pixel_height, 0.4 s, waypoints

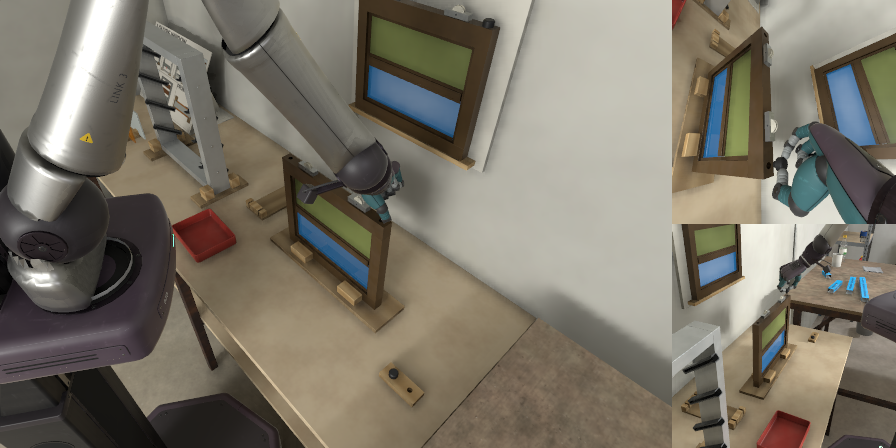R 98 546 621, 40 91 3, -7 0 100, 6, tips 17 32 107, 20 61 109, 6 45 63, -10 43 56, -22 42 51. Camera 845, 0 68 73, 100 0 0

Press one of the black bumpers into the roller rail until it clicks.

R385215289506500496494t502513493i501485491m500499500r500500500l500500501
